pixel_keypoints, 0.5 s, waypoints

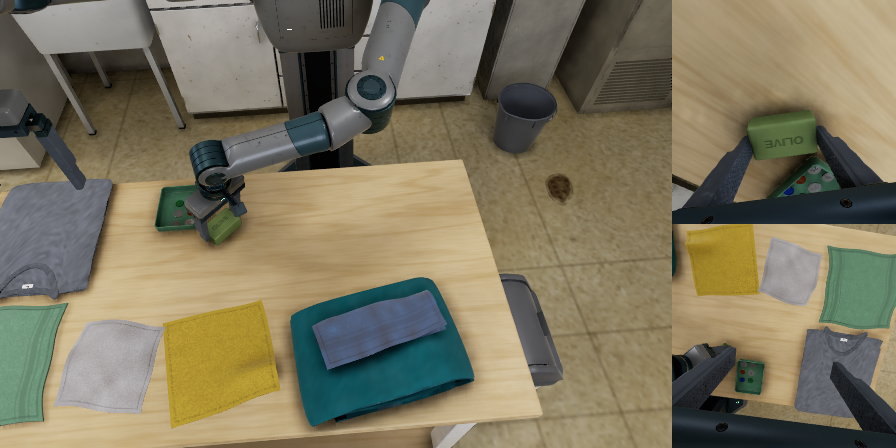R -488 -67 737, 2 57 82, -100 7 -2, 128. L -280 -3 1095, -16 44 88, -63 65 -44, 84. Camera 917, -2 -58 -82

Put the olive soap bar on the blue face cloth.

R153354500246431500155441499 L394418359386496360401444373
